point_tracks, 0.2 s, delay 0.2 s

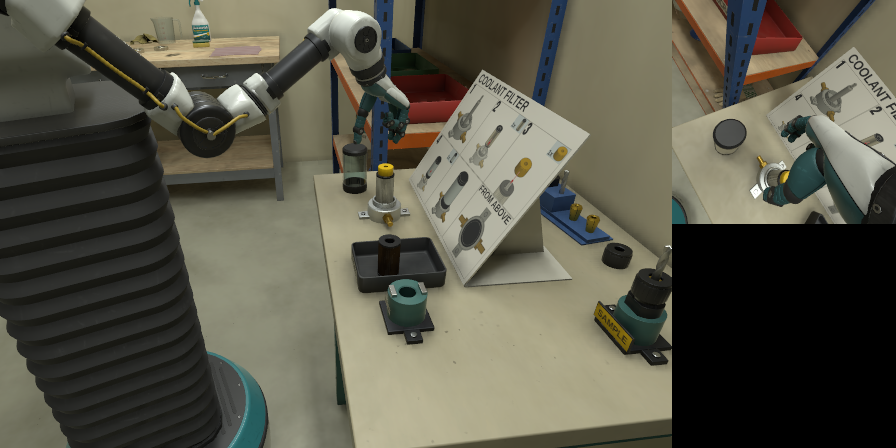R 85 -183 939, -15 86 48, 84 -15 53, 80, tips 15 -1 124, 24 95 125, 6 94 125, -10 40 66, -21 39 60. Base. Camera 491, -2 -86 -52
0: (387.2, 77.3, 0.881)
1: (356.2, 136.9, 0.912)
2: (394.0, 134.6, 0.965)
3: (0.015, -0.001, 0.124)
4: (0.024, 0.095, 0.125)
5: (0.006, 0.094, 0.125)
6: (-0.010, 0.040, 0.066)
7: (-0.021, 0.039, 0.060)
base: (0.000, 0.000, 0.000)

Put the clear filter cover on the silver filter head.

0: (374.3, 75.2, 0.913)
1: (357.1, 137.7, 0.931)
2: (376.2, 127.2, 1.010)
3: (0.014, -0.002, 0.124)
5: (0.007, 0.094, 0.125)
